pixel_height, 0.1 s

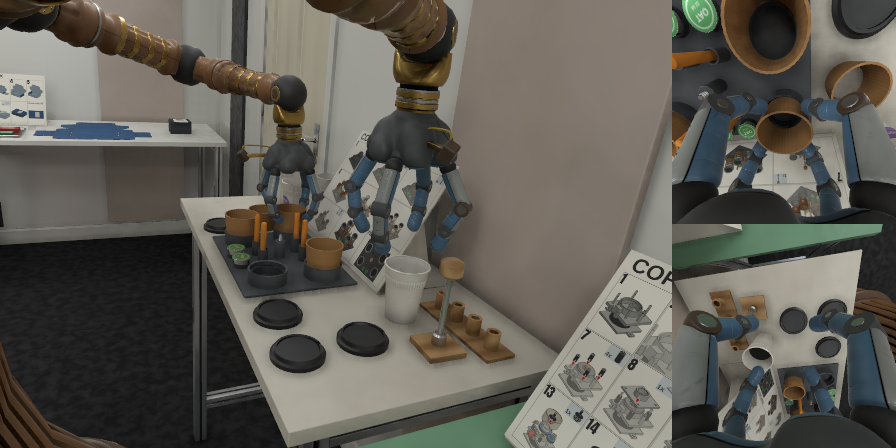R 119 245 700, 1 100 0, -87 1 49, 101, tips 0 -60 179, 60 0 178, 0 60 179, -60 0 178. L -80 376 1146, 6 100 -1, -87 6 48, 73, tips 0 46 178, 45 0 178, 0 -46 179, -47 0 179. Base. Camera 453, 3 33 94, 100 -9 0

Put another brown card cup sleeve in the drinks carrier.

R399230208500500500500t500500500i500500500m500500500r500500500 L289213074500500500485t500498500i497500499m500503499r504500499 B500500500
